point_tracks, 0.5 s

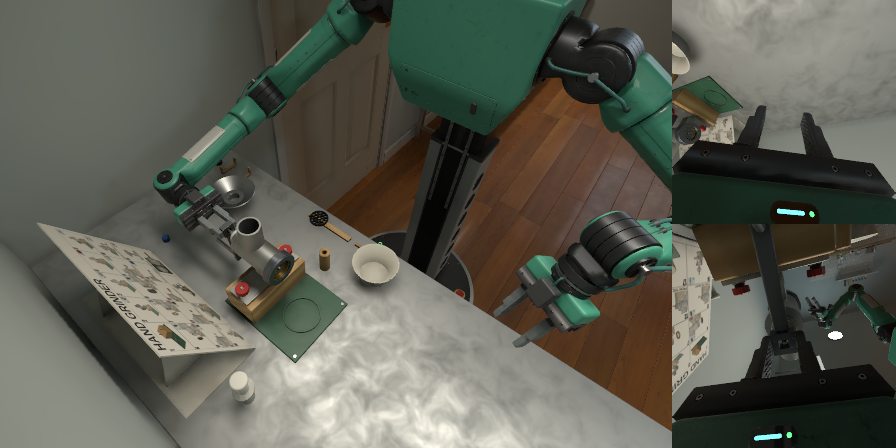R -260 8 898, 77 50 -39, 64 -62 46, 30. L 296 171 643, -44 69 58, 32 72 -62, 46. Base. Camera 864, 2 -63 -77
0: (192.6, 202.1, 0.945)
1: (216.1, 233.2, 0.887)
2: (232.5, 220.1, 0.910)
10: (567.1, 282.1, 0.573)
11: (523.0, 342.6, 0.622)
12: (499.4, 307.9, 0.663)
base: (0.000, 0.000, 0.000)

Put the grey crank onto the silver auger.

0: (197.0, 205.2, 0.939)
1: (222.6, 235.3, 0.882)
2: (235.7, 224.6, 0.901)
10: (567.0, 282.1, 0.573)
11: (522.9, 342.5, 0.623)
12: (499.3, 307.8, 0.663)
